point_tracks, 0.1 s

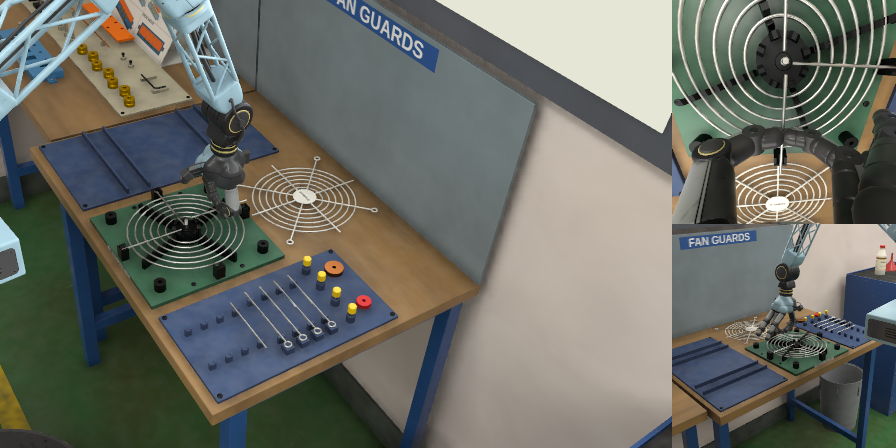R -272 -37 1763, -16 71 68, -56 -64 53, 0, tips 0 -11 157, 30 116 164, 0 7 160, -30 120 162. Camera 1164, 11 -77 -63
0: (221.4, 167.8, 1.681)
1: (220.2, 209.7, 1.758)
2: (216.1, 204.3, 1.769)
3: (0.000, -0.011, 0.157)
4: (0.030, 0.116, 0.164)
5: (0.000, 0.007, 0.160)
6: (-0.030, 0.120, 0.162)

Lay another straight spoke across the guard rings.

0: (221.2, 168.6, 1.682)
1: (220.2, 210.4, 1.759)
2: (216.1, 204.9, 1.770)
3: (0.000, -0.010, 0.157)
5: (0.000, 0.003, 0.157)
6: (-0.030, 0.119, 0.162)
